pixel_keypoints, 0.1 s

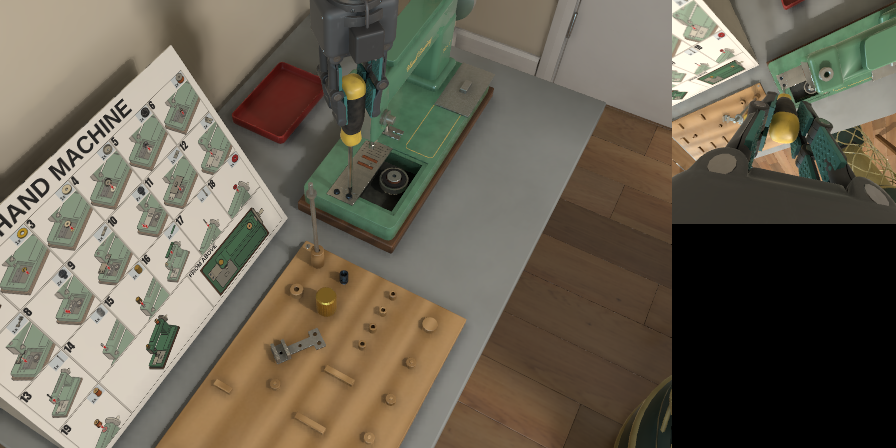R 19 -151 823, 1 58 82, 94 -28 19, 28. Base. Camera 840, -1 -57 -82

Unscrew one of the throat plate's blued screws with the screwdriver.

R516185501507312504523307497 B500500500
